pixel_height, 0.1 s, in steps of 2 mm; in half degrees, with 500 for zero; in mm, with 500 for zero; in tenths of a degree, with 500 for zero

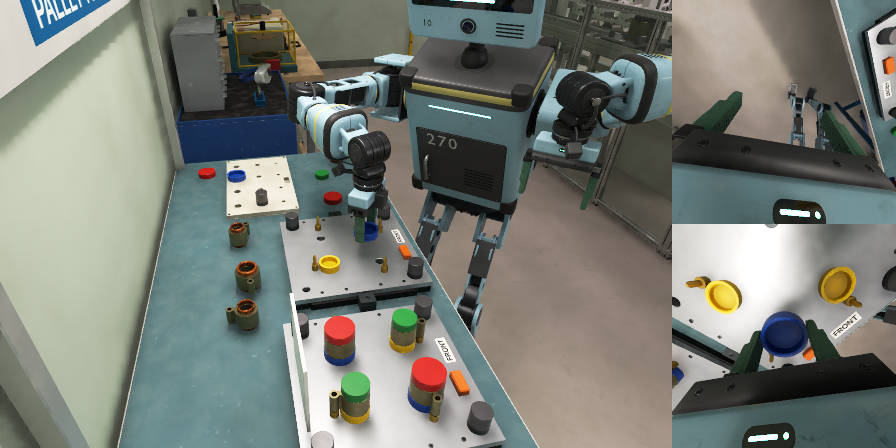R 69 603 893, 0 100 1, 44 -1 90, 59. L 446 462 811, 0 100 0, -83 0 55, 110. Base. Camera 1589, 0 55 84, 100 0 0

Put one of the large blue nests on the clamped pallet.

R376242482499500500490 L552194564500500500500 B500500500
